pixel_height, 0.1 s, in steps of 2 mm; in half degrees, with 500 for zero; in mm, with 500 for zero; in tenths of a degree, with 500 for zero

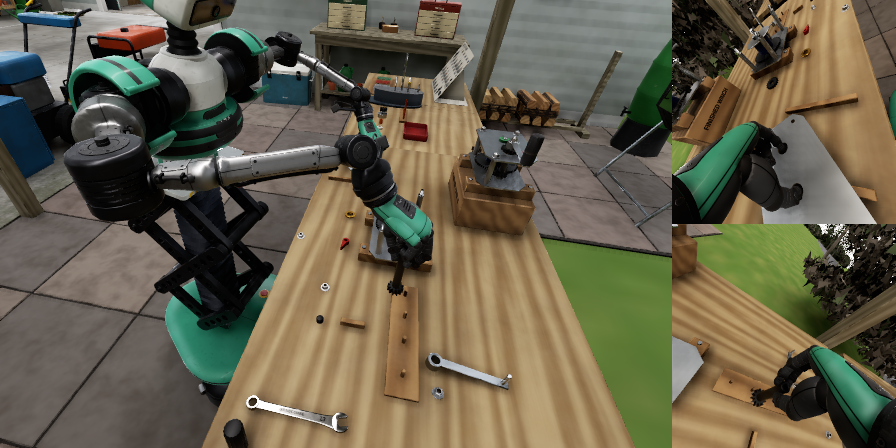R 143 424 445, 0 100 0, 94 0 -35, 7, tips 16 35 124, 24 57 125, 7 58 125, -10 43 56, -22 41 51. L 133 568 1089, 1 100 7, -40 -6 92, 38, tips 15 -10 124, 15 -83 125, 6 -44 74, -10 -40 66, -21 -39 60. Base. Camera 1447, 3 62 78, 100 -5 0

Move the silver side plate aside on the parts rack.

R401256512500500500493t503513495i498490496m500496498r500500500l501500500 L364160438500500500501t500500500i500500500m500500500r500500500l500500500 B500500500
